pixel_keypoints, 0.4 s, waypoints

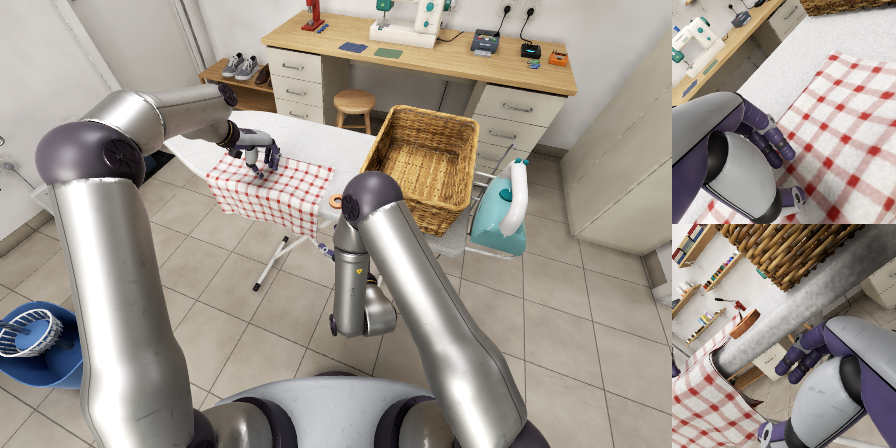R -12 40 756, -77 -34 53, 61 -63 48, 54, tips 17 16 137, 26 87 138, 5 87 137, -15 87 134. L -199 -157 790, 2 59 81, -66 62 -43, 30, tips 16 -28 137, 25 -74 138, 6 -75 138, -14 -75 134. Camera 1436, 0 -61 -79

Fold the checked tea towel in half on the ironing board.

R531546500485536497504506503t500500500i500500500m500501500r500500500 L421370511424429508439414512t500500501i500500501m500500500r500500500
